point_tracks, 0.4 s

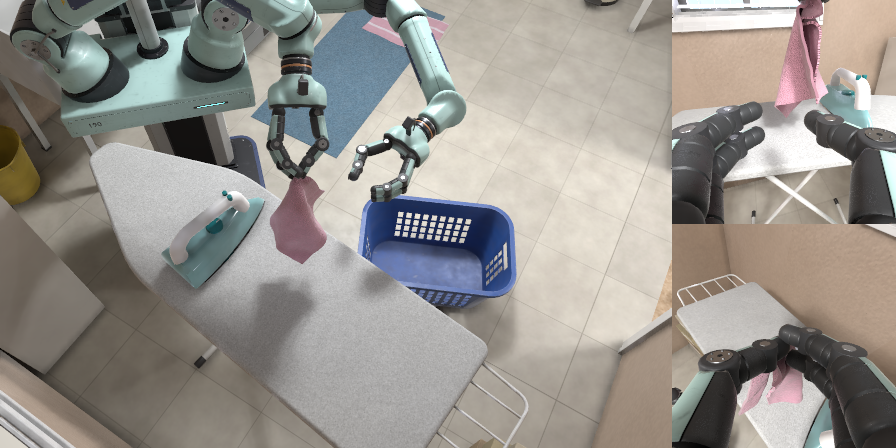R -72 -108 1046, 2 100 5, -99 3 -16, 0, tips 0 -5 176, 15 4 177, -15 13 178. L 71 -94 1218, -70 66 -28, -71 -60 36, 44, tips 0 34 177, 15 -33 178, -15 -33 178. Camera 2030, 1 -52 -86
0: (296.3, 104.6, 1.040)
1: (303.1, 167.1, 1.048)
2: (292.8, 167.2, 1.045)
3: (0.000, -0.005, 0.176)
4: (0.015, 0.004, 0.177)
5: (-0.015, 0.013, 0.178)
10: (401.6, 148.1, 1.252)
11: (356.0, 173.0, 1.230)
12: (377.0, 189.4, 1.207)
13: (0.000, 0.034, 0.177)
14: (0.015, -0.033, 0.178)
15: (-0.015, -0.033, 0.178)

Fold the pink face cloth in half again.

0: (296.2, 104.6, 1.040)
1: (303.0, 167.0, 1.048)
2: (292.6, 167.2, 1.045)
3: (0.000, 0.013, 0.166)
4: (0.015, -0.011, 0.170)
5: (-0.015, -0.003, 0.171)
10: (401.5, 148.1, 1.252)
11: (355.9, 173.0, 1.230)
12: (377.0, 189.5, 1.206)
13: (0.000, 0.033, 0.177)
14: (0.015, -0.033, 0.179)
